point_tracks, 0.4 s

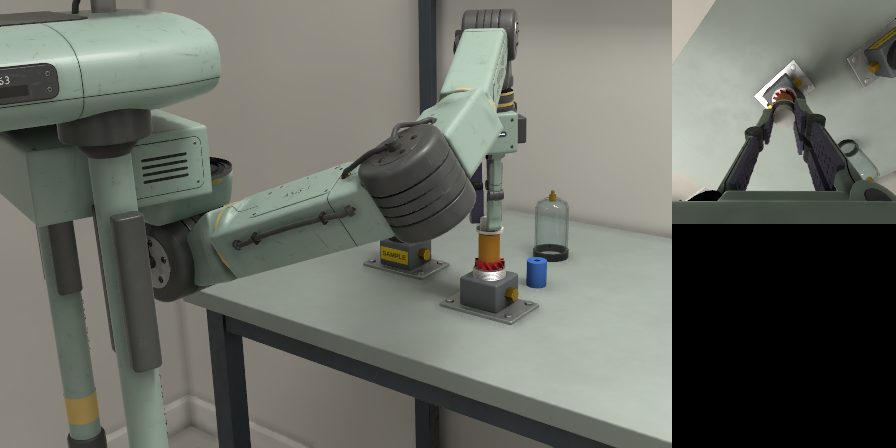R 215 -15 1245, 5 95 30, -14 -29 95, 26. Base. Camera 511, -4 -95 -30
0: (488.8, 127.8, 1.209)
1: (493.7, 216.8, 1.223)
2: (483.8, 207.7, 1.266)
base: (0.000, 0.000, 0.000)

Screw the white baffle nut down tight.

0: (488.8, 127.8, 1.209)
1: (492.9, 216.2, 1.226)
2: (484.4, 208.3, 1.264)
